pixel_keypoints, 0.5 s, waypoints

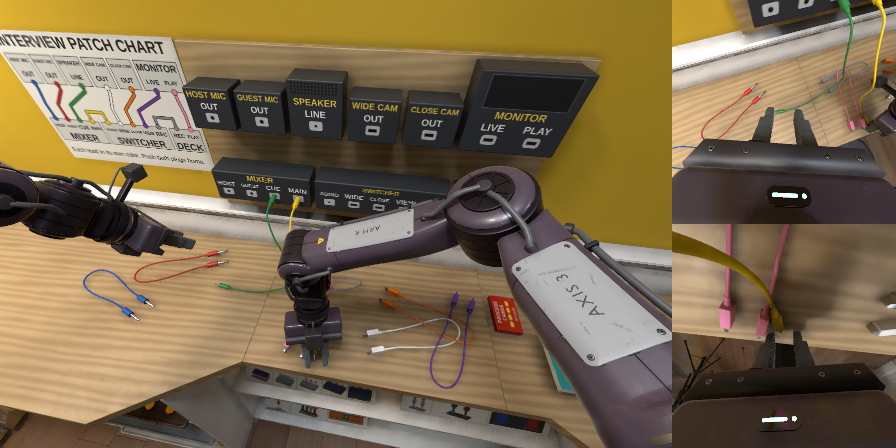R -42 292 623, 3 91 41, 99 -7 8, 26. L -312 32 588, 30 25 92, 85 37 -38, 28. Base. Head -2 44. Camera 660, 0 -72 -70

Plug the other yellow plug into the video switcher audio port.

R476630514 L289500500
